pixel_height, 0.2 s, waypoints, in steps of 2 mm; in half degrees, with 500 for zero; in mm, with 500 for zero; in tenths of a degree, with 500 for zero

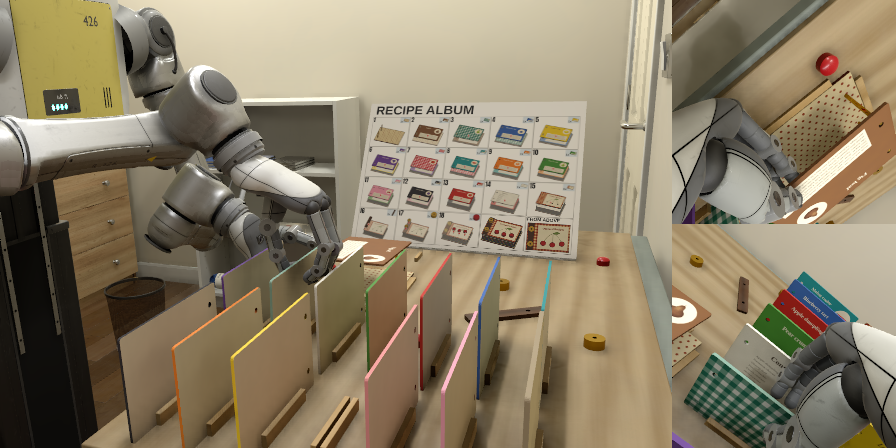R -53 245 734, 1 100 0, 96 -1 -28, 24, tips 15 31 134, 25 71 135, 6 70 135, -12 71 131. L -27 282 902, 93 -5 -36, -7 -100 -4, 0, tips 17 -40 134, 25 -56 136, 6 -54 134, -12 -51 131. Base. Camera 1198, -1 25 97, 100 4 0

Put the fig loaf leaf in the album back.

R300266477500500500501t500500500m500500500 L325257455496500501500t498484494i498511495m500502499r500502499 B500500500
